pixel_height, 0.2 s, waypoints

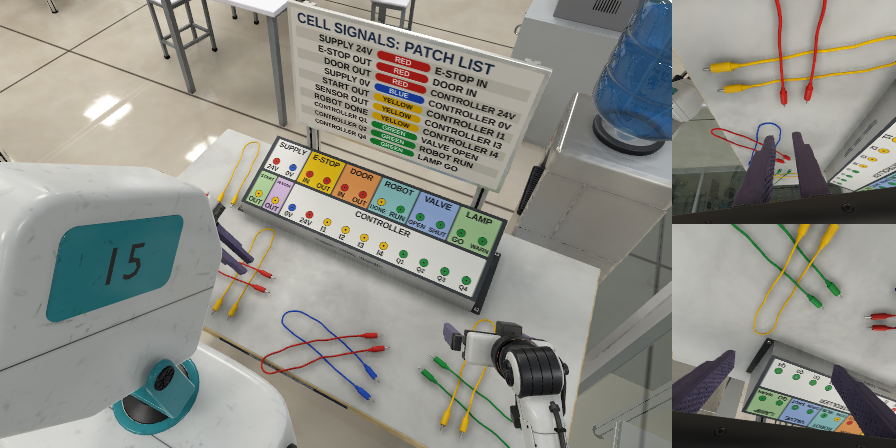R 288 801 362, 8 82 57, -99 0 14, 128. L -211 872 568, 63 73 -27, 35 4 94, 23. Base. Camera 981, 0 79 62, 100 0 0

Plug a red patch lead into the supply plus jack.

R483334180 L247272065503510494500 B500500500
